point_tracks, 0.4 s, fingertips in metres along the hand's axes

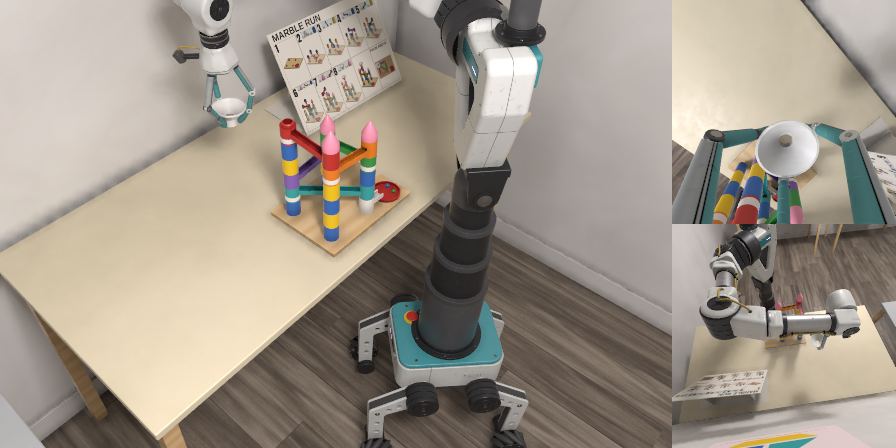R -247 -245 1441, 2 66 75, 48 -67 57, 31, tips 0 -20 198, 20 11 199, -20 11 199. Base. Camera 1873, 0 -70 -71
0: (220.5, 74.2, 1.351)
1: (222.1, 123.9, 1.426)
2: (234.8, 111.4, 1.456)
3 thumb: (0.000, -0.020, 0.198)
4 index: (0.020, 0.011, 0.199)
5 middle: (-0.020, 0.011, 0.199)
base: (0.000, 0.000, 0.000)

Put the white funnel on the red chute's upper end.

0: (256.5, 59.4, 1.274)
1: (259.4, 110.2, 1.356)
2: (268.4, 100.5, 1.376)
3 thumb: (0.000, -0.009, 0.195)
4 index: (0.000, 0.001, 0.192)
5 middle: (0.000, 0.001, 0.191)
